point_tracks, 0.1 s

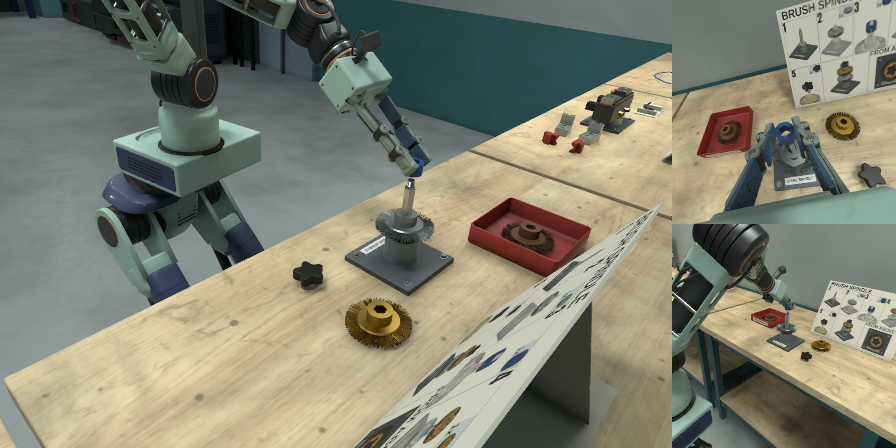R 119 -105 769, 57 81 -10, -63 36 -69, 30. Base. Camera 497, 6 -86 -51
0: (366.6, 96.1, 0.780)
1: (419.0, 152.1, 0.786)
2: (402.4, 160.7, 0.752)
base: (0.000, 0.000, 0.000)

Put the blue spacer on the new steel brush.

0: (366.3, 99.2, 0.783)
1: (413.8, 157.5, 0.779)
2: (407.1, 161.0, 0.765)
